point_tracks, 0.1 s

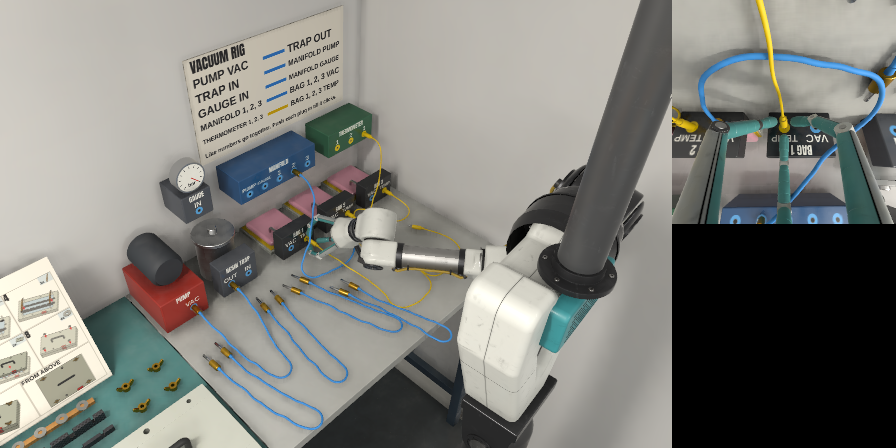R -61 44 1599, -56 14 82, -83 -4 -56, 24, tips 0 -19 200, 16 9 200, -15 9 199. Base. Camera 1101, 0 -77 -64
0: (337.0, 233.7, 1.500)
1: (319.3, 239.4, 1.611)
2: (305.7, 239.0, 1.586)
3: (0.000, -0.019, 0.200)
4: (0.016, 0.009, 0.200)
5: (-0.015, 0.009, 0.199)
base: (0.000, 0.000, 0.000)

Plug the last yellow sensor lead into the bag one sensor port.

0: (337.6, 236.0, 1.503)
1: (319.1, 240.2, 1.613)
2: (305.5, 239.8, 1.588)
3: (0.000, -0.018, 0.200)
5: (-0.015, 0.009, 0.200)
